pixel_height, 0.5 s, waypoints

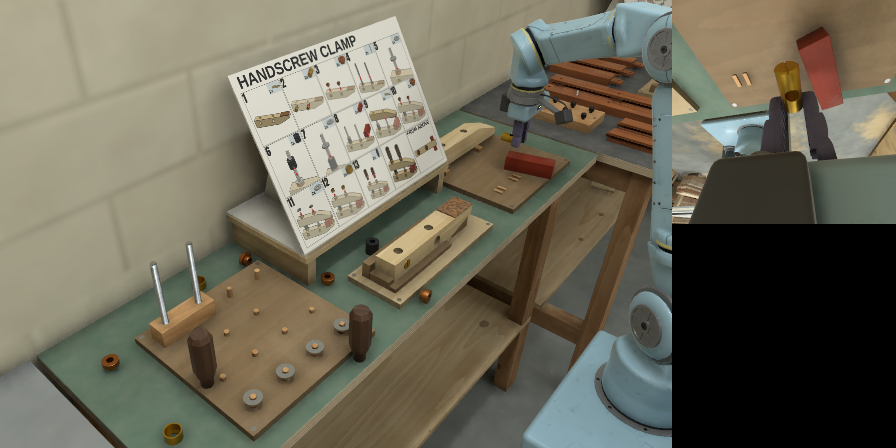R 374 566 1120, 1 100 0, 64 -1 77, 17. Base. Camera 665, 0 57 82, 100 0 0

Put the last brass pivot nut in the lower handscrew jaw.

R509184101505502496483 B500500500
